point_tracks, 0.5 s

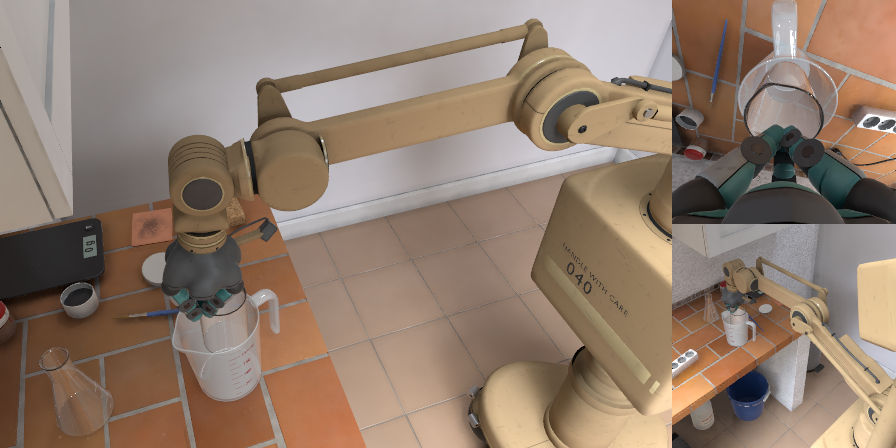R -182 110 778, -13 76 64, 15 65 -75, 0, tips 0 -9 119, 7 4 118, -13 7 122. Camera 801, 0 -73 -69
0: (201.5, 238.1, 0.702)
1: (203.7, 297.3, 0.786)
2: (203.3, 308.2, 0.771)
3: (0.000, -0.009, 0.119)
4: (0.007, 0.004, 0.118)
5: (-0.013, 0.007, 0.122)

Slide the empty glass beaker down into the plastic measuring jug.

0: (203.0, 251.1, 0.715)
1: (205.9, 307.4, 0.800)
2: (205.8, 318.3, 0.785)
3: (0.000, 0.004, 0.110)
4: (-0.012, -0.006, 0.100)
5: (0.007, -0.004, 0.105)
